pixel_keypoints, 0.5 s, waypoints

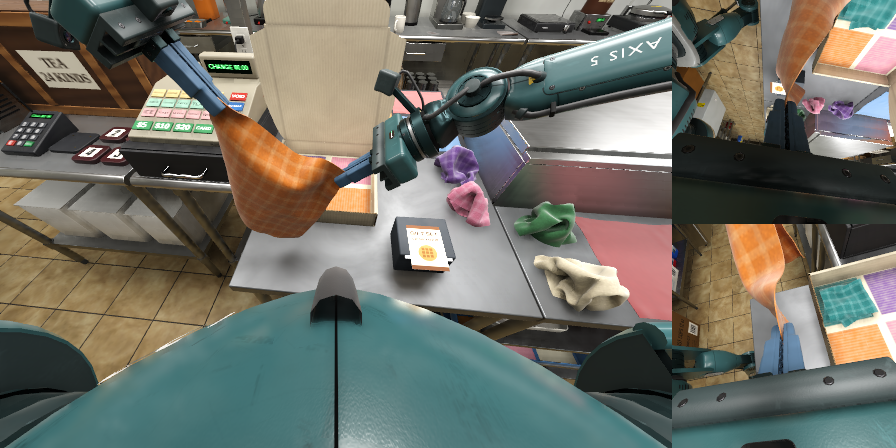R 13 -80 391, -77 32 56, 12 -78 61, 2. L -155 -156 286, 53 59 61, 18 -78 60, 2. Base. Head 0 52. Camera 496, 0 -62 -79

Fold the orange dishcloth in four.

R574334299514432389514422384 L253208552369346517362357527 B500500500 E499500
